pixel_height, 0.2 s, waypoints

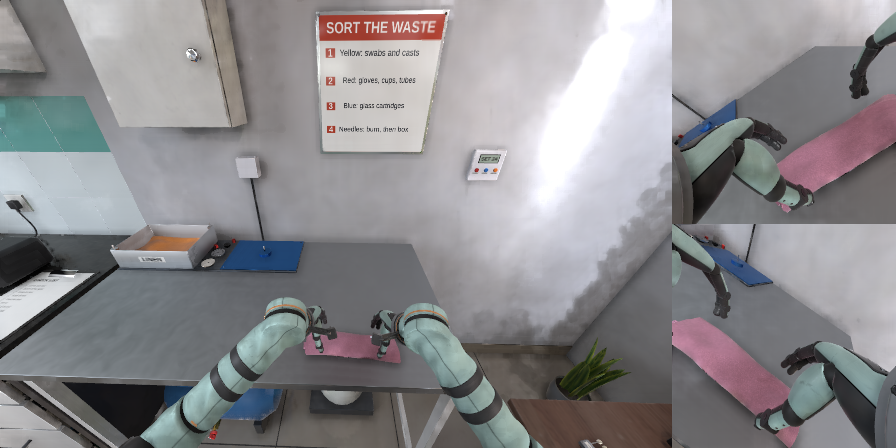R 104 534 348, -26 96 -3, 1 3 100, 65, tips 12 1 104, 18 79 106, 3 78 105. L -37 535 362, 25 97 -3, -1 -3 -100, 65, tips 12 0 104, 18 -78 105, 4 -78 105. Base. Head 1 27. Camera 598, 0 50 87, 100 0 0

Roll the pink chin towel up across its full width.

R376338058501502499504t500498500i500502500m500502500 L322333057501503500504t500502500i500498500m500498500 B500500500 E501500
